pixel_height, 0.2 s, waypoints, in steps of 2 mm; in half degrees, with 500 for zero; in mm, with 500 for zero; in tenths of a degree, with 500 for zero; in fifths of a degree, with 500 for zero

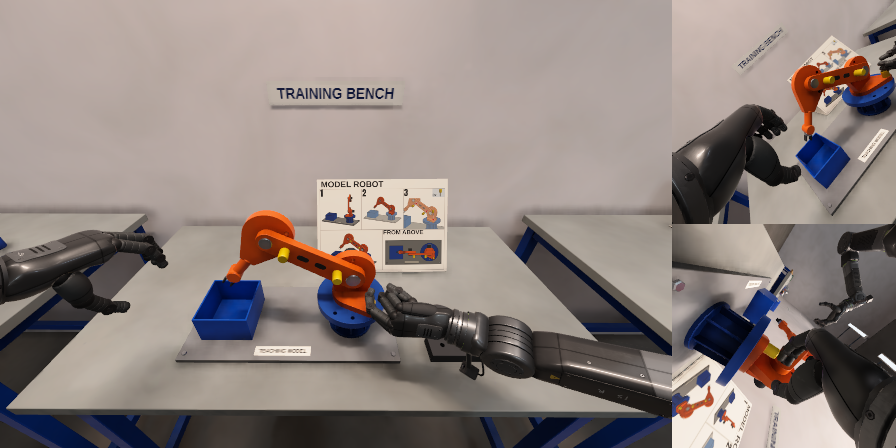R 98 402 357, -42 4 91, -91 2 -42, 31, tips 15 24 124, 23 69 125, 6 70 125, -10 40 66, -22 39 60. L -304 282 271, 18 91 39, -39 42 -82, 60, tips 15 -9 124, 21 -84 125, 5 -84 125, -12 -85 121, -27 -87 109. Base. Head 0 29. Camera 1368, 0 54 84, 100 0 0

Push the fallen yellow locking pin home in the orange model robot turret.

R381293481500500500501t500500500i500500500m500499500r500500500l500500500 L139281543500500500499t500500500i500500500m500500500r500500500l500501500 B500500500
